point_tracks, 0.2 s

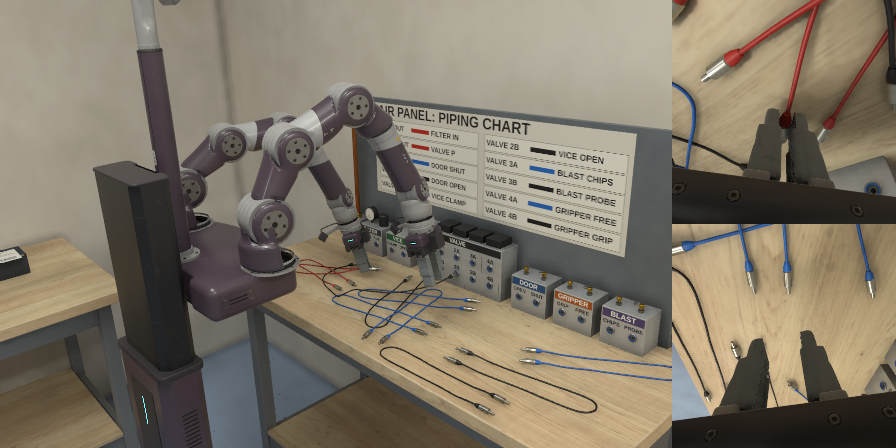R 238 133 1543, 26 95 18, 62 -30 72, 32. L 87 128 1906, 34 90 27, 17 -34 93, 12. Base. Camera 802, -6 -94 -34
0: (421.3, 230.9, 1.522)
1: (427.2, 281.4, 1.525)
2: (438.0, 273.6, 1.562)
10: (350.6, 229.7, 1.874)
11: (364.4, 263.4, 1.921)
12: (363.1, 267.6, 1.892)
base: (0.000, 0.000, 0.000)

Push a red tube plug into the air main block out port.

0: (421.1, 230.9, 1.521)
1: (427.1, 281.4, 1.524)
2: (437.8, 273.6, 1.562)
10: (347.2, 220.9, 1.883)
11: (360.5, 255.0, 1.927)
12: (360.2, 257.6, 1.908)
